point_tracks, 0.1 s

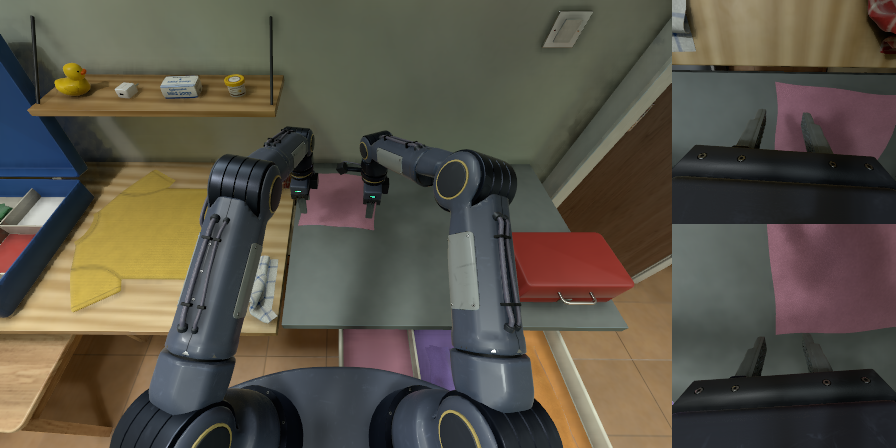R 101 -50 884, 0 62 79, 8 -78 62, 46. L -95 -64 890, 0 62 79, 8 -78 62, 45. Base. Head 0 52. Camera 1536, 0 -61 -79
0: (372.2, 177.4, 0.789)
1: (368.1, 215.0, 0.863)
2: (368.3, 198.6, 0.904)
10: (300.4, 172.3, 0.795)
11: (305.5, 194.3, 0.910)
12: (302.3, 210.0, 0.869)
base: (0.000, 0.000, 0.000)
head: (0.000, 0.907)

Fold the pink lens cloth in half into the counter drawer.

0: (371.3, 180.1, 0.817)
1: (367.3, 216.2, 0.892)
2: (367.7, 200.2, 0.932)
10: (301.7, 175.5, 0.826)
11: (306.5, 196.1, 0.940)
12: (303.4, 211.5, 0.900)
head: (-0.001, 0.907)
